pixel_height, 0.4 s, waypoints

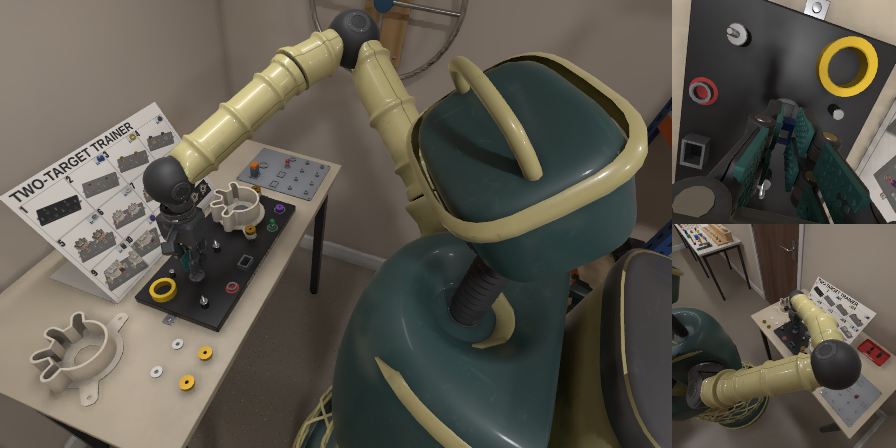R -265 659 513, 0 100 0, -95 0 31, 13. Base. Camera 737, 7 70 71, 100 -9 0

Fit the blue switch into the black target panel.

R193266057500500500487 B500500500
